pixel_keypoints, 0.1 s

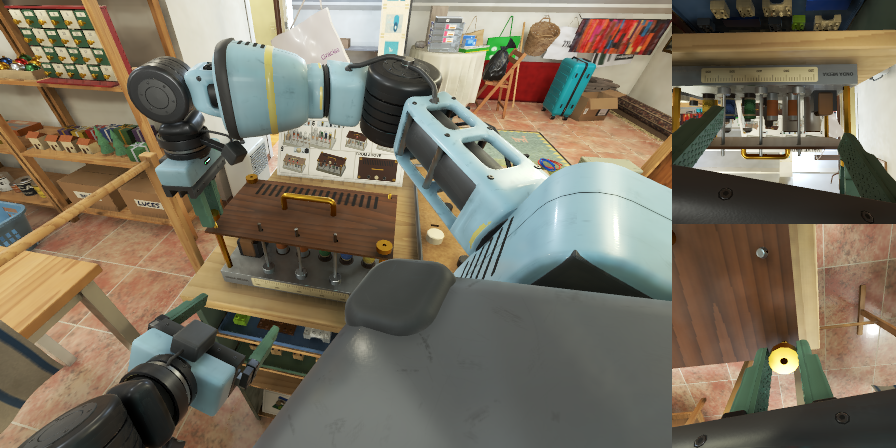R -223 -17 503, 0 77 64, -10 64 -76, 25. L -149 140 412, 21 -21 96, -92 -37 12, 110. Base. Head -55 40. Camera 1328, 0 -77 -64

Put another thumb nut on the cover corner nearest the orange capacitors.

R355394504381476499371496508 L338731504361615503438668503 E500500
